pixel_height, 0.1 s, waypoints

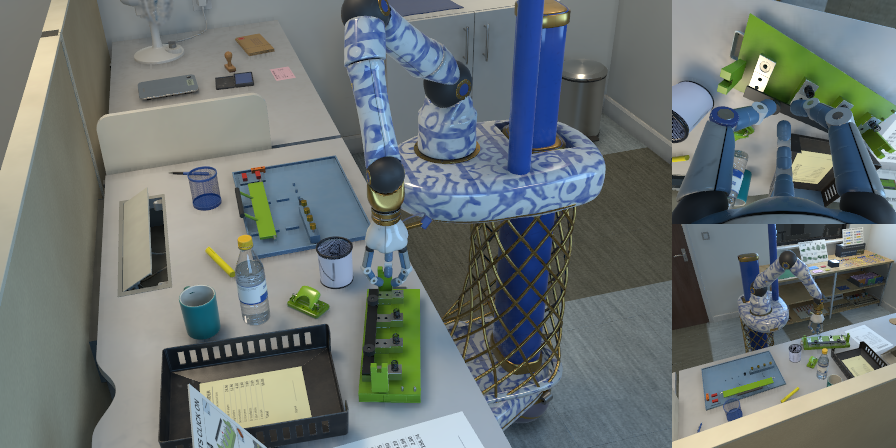R 47 981 1312, -1 100 0, -13 0 -99, 20, tips 0 -19 146, 15 8 146, -16 9 146. Base. Camera 1106, -3 54 84, 100 6 0

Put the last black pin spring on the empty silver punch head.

R369253134501530499495t500502500i498499500m502499500 B500500500
